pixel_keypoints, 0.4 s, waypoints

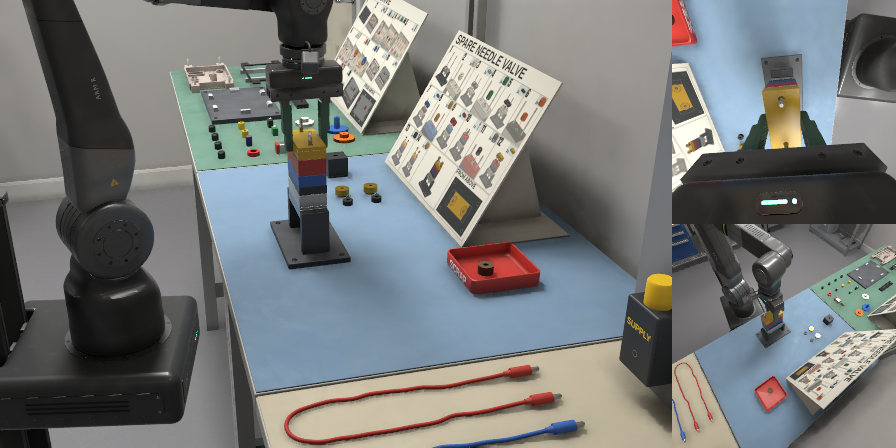R -47 -130 1311, 1 91 41, -97 11 -21, 44. Base. Camera 598, -1 -91 -41

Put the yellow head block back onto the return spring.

R467262500493371501445378499 B500500500
